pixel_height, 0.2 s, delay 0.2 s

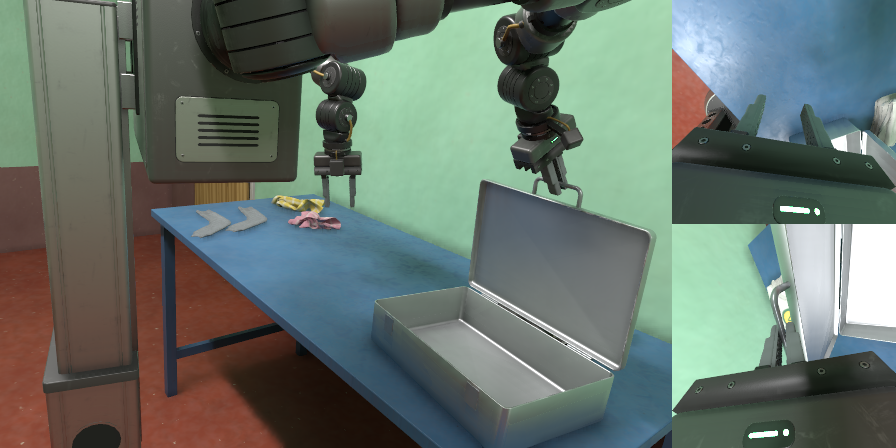R 419 171 909, 52 81 27, -73 58 -36, 8. L 33 307 1204, 12 99 8, 99 -11 -10, 50. Base. Camera 541, 2 29 96, 100 -8 0

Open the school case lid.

R560185368499500501498 L339201233 B500500500
